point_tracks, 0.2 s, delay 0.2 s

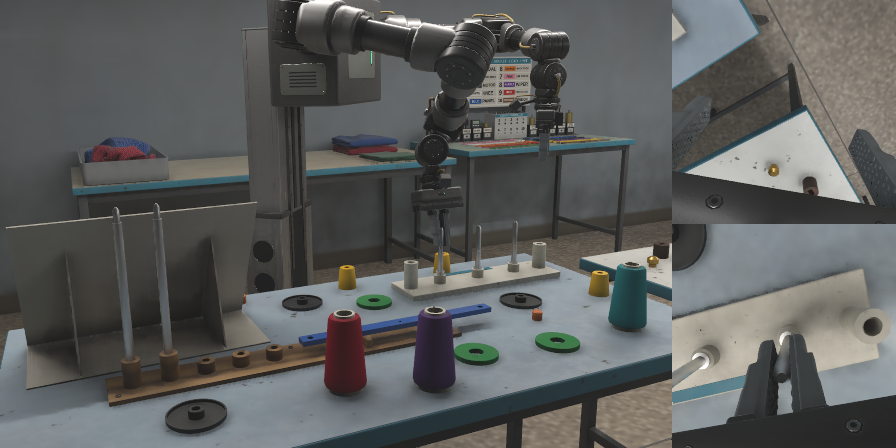R 243 39 1468, 11 99 -2, -94 9 -34, 11. L 575 -195 1764, 2 98 22, 35 -21 91, 110. Camera 485, -2 -98 -22
0: (434.7, 188.3, 1.471)
1: (446.3, 239.5, 1.473)
2: (434.6, 240.8, 1.463)
10: (545.3, 108.4, 1.737)
11: (544.1, 149.9, 1.823)
12: (541.8, 155.3, 1.704)

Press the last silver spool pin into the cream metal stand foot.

0: (434.7, 188.6, 1.471)
1: (444.4, 240.0, 1.472)
2: (436.7, 240.9, 1.465)
10: (545.3, 108.4, 1.737)
11: (544.1, 149.9, 1.823)
12: (541.9, 155.2, 1.704)
